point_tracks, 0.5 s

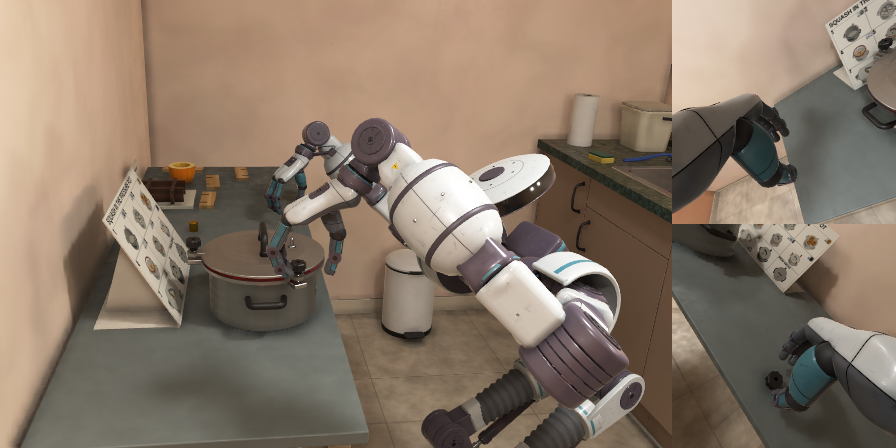R -156 -59 2180, -3 94 35, -81 18 -55, 58, tips 21 19 153, 33 97 154, 9 98 154. L -49 75 1196, -3 94 34, 98 -3 18, 55, tips 21 -20 153, 33 -96 154, 9 -96 154. Base. Camera 762, 4 -94 -34
0: (287.6, 169.4, 2.138)
1: (297.4, 203.0, 2.201)
2: (276.9, 206.8, 2.158)
3: (0.021, 0.019, 0.153)
4: (0.033, 0.097, 0.154)
5: (0.009, 0.098, 0.154)
10: (309.0, 201.3, 1.155)
11: (328.3, 264.1, 1.203)
12: (286.6, 265.9, 1.189)
13: (0.021, -0.020, 0.153)
14: (0.033, -0.096, 0.154)
15: (0.009, -0.096, 0.154)
base: (0.000, 0.000, 0.000)

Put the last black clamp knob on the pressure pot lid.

0: (287.6, 179.5, 2.149)
1: (297.4, 212.6, 2.213)
2: (276.9, 216.6, 2.169)
3: (0.021, 0.018, 0.153)
10: (309.2, 201.3, 1.154)
11: (328.5, 264.0, 1.203)
12: (286.8, 265.8, 1.189)
